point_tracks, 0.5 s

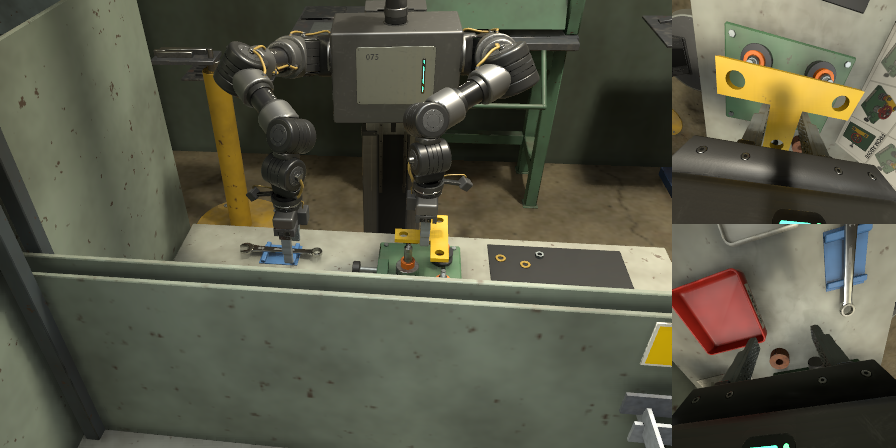R -103 54 1386, 4 80 60, 14 -60 79, 72. L 207 24 1376, 4 80 60, -14 60 -79, 40. Camera 1019, -4 -80 -60
0: (286.5, 204.1, 1.314)
1: (287.3, 258.5, 1.349)
2: (295.0, 233.9, 1.422)
10: (426.4, 190.6, 1.304)
11: (423.5, 241.4, 1.352)
12: (423.9, 225.7, 1.399)

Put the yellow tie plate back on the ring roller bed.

0: (286.7, 203.8, 1.314)
1: (287.4, 258.3, 1.349)
2: (295.1, 233.6, 1.422)
10: (431.6, 198.0, 1.313)
11: (428.8, 242.9, 1.377)
12: (428.8, 237.6, 1.392)
